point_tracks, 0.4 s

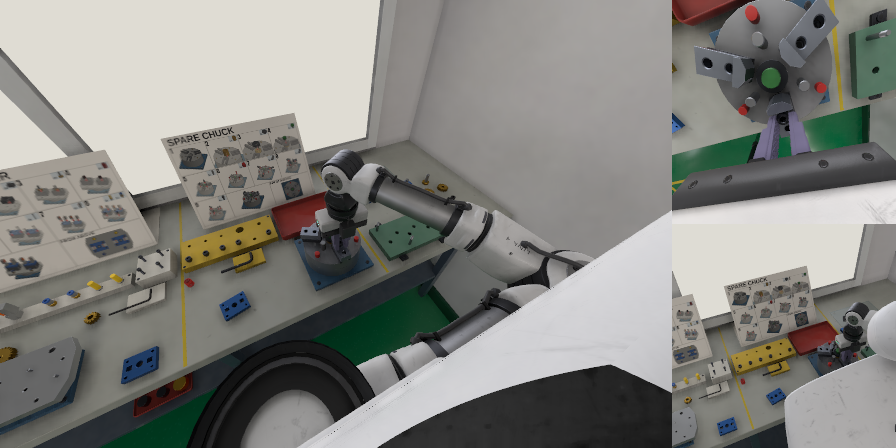R 12 51 585, 0 66 75, 93 -28 25, 15. Base. Head -26 49. Camera 1449, 0 -66 -75
0: (340.8, 210.2, 0.495)
1: (333.5, 244.4, 0.581)
2: (345.8, 240.4, 0.589)
base: (0.000, 0.000, 0.000)
head: (-0.450, 0.849)

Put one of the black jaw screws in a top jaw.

0: (339.8, 210.5, 0.495)
1: (335.2, 243.1, 0.585)
2: (342.8, 242.4, 0.586)
